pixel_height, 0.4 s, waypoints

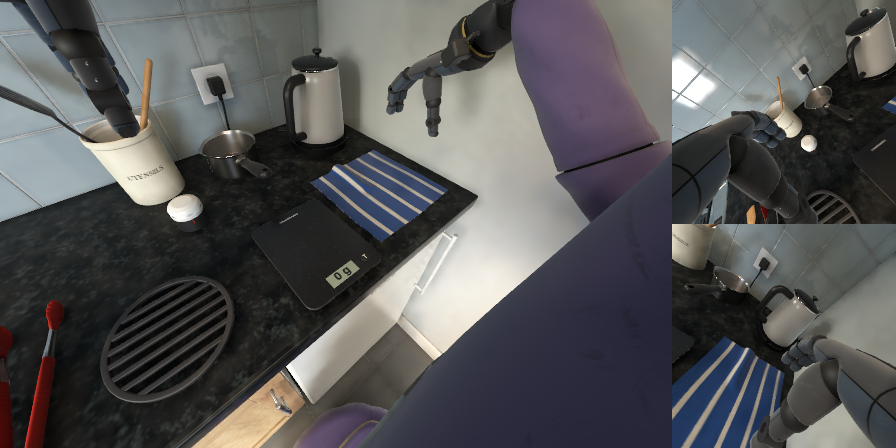R 141 192 434, 0 100 3, -50 -3 87, 83, tips 17 -11 104, 26 92 107, 7 92 107. L -186 77 208, 0 100 0, 64 0 -77, 83, tips 17 11 104, 26 -92 107, 7 -92 107. Head -40 48. Camera 391, 0 74 67, 100 0 0

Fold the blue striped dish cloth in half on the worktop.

R396168092496500499500 L171189216500500500500
